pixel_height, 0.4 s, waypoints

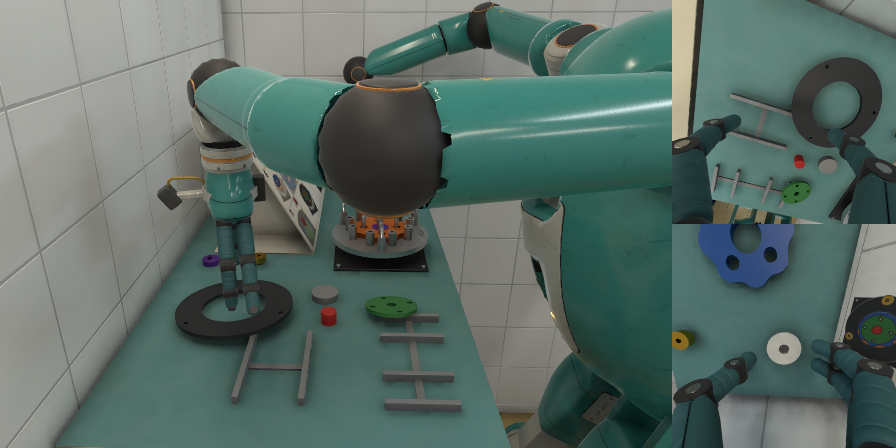R 45 397 1273, -3 100 -1, -99 -3 -10, 60, tips 0 -39 146, 12 38 146, -12 38 147. L -129 332 608, 0 100 0, -23 0 97, 120, tips 0 58 145, 12 -55 147, -12 -104 128. Base. Camera 452, 0 39 92, 100 0 0

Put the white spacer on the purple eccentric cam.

R354171046500500500501t500500500i500500500m500500500 L237274120500500500499i500499500m500499499 B500500500
